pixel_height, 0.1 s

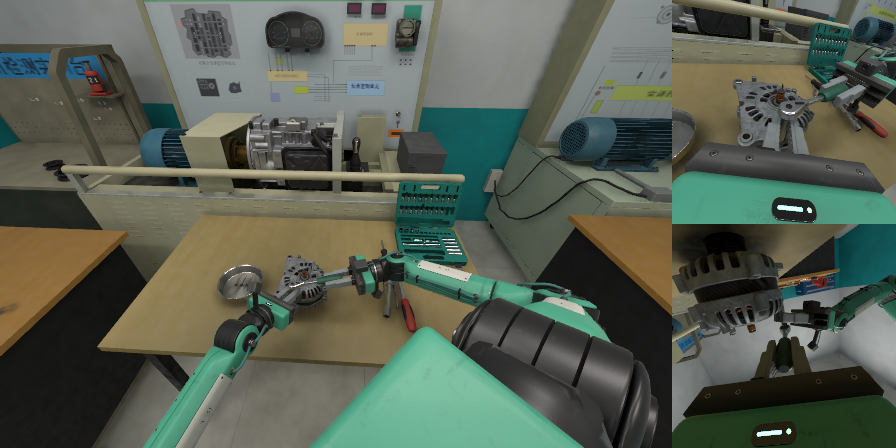R -21 584 482, -98 6 -20, 20 0 -98, 21. L -121 604 462, 45 31 84, 88 0 -48, 12. Camera 735, 0 62 79, 100 0 0

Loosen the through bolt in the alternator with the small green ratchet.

R328287151500529500479 L293290131500499500498
